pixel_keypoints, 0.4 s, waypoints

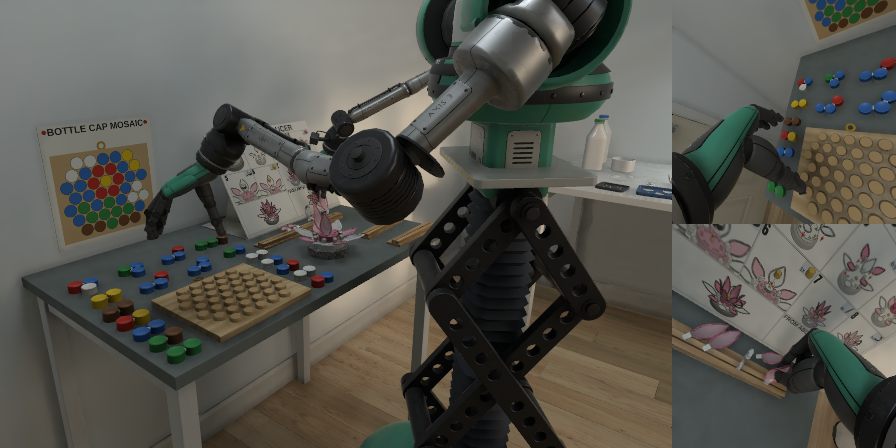R -44 -88 1468, 14 97 22, -76 -4 65, 0, tips 15 39 124, 16 54 125, 6 44 71, -10 41 63, -21 40 57. L -272 11 921, 0 95 32, 100 0 0, 96, tips 15 12 123, 21 -106 124, 4 -106 125, -13 -107 122, -28 -104 102. Base. Camera 476, 1 -95 -32

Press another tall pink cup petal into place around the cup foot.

R477387491t501511496i502489496m500500497r500500498l500500498 L347412500384508500322507500 B500500500
